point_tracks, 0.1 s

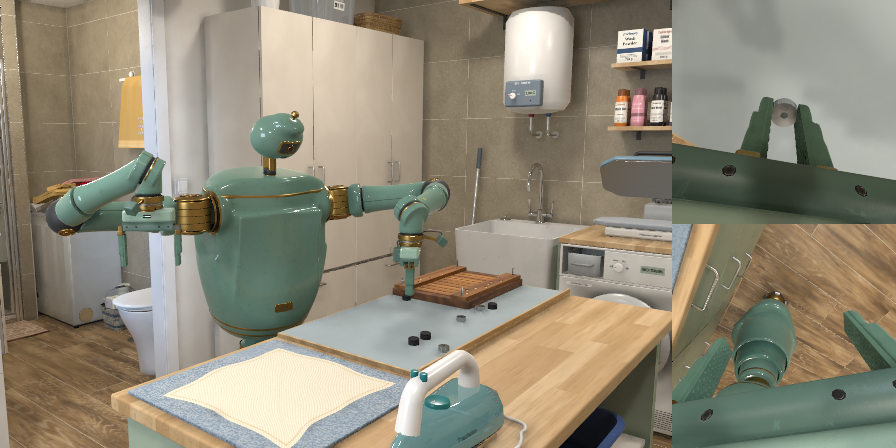R -429 85 1414, 0 99 14, -100 2 -9, 110. L 200 176 1648, 0 99 14, -19 13 -97, 22. Base. Camera 497, 0 -99 -14
0: (147.9, 208.3, 1.397)
1: (178.9, 259.0, 1.420)
2: (121.6, 260.2, 1.408)
10: (409.6, 244.4, 1.632)
11: (408.1, 290.0, 1.628)
12: (409.3, 286.3, 1.669)
base: (0.000, 0.000, 0.000)

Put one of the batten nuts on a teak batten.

0: (147.9, 208.4, 1.396)
1: (178.8, 259.0, 1.420)
2: (121.5, 260.3, 1.407)
10: (428.7, 239.6, 1.656)
11: (428.9, 283.5, 1.663)
12: (426.9, 281.7, 1.683)
